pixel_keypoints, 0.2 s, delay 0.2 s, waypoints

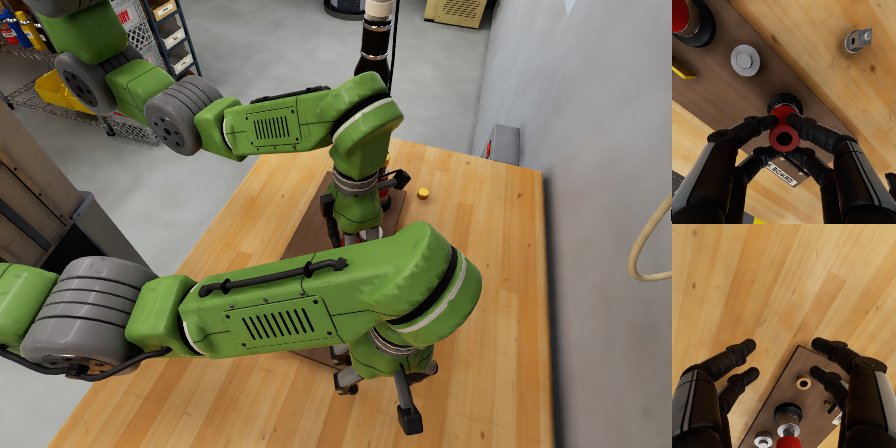R 58 199 466, -2 61 79, -99 10 -11, 61, tips 19 -38 147, 18 39 146, -18 38 146, -18 -38 146. L 23 35 576, -2 62 79, 40 73 -56, 7, tips 21 9 144, 18 -14 145, -18 -7 144, -18 8 144. Base. Camera 589, 2 -61 -79

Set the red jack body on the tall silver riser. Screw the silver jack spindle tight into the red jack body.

R554667501570706501510720500i500500500m500500500r500499500 L515462509514539511509526504t497478487i500535479m500529480r500470480 B500500500
